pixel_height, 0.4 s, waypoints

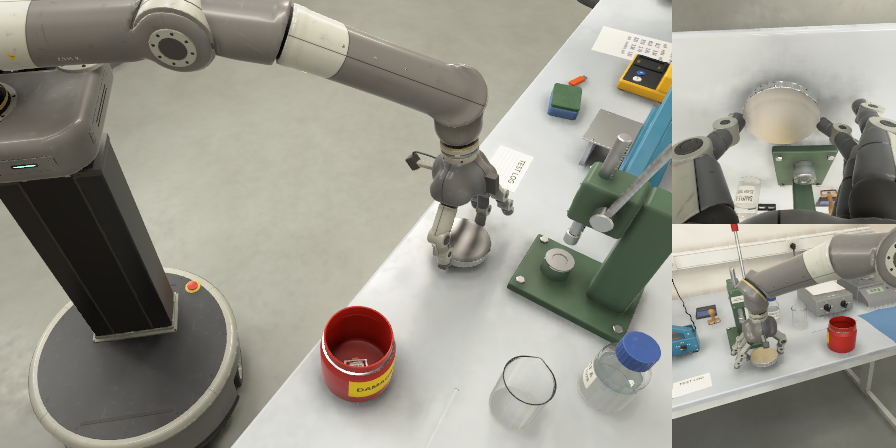R 231 725 603, 19 97 -15, 65 -1 76, 97, tips 0 -65 175, 30 97 175, 0 55 178, -30 103 173. Camera 768, 0 75 66, 100 0 0

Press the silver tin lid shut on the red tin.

R451230108500501501486t500521500i500499500m500469496r500494502
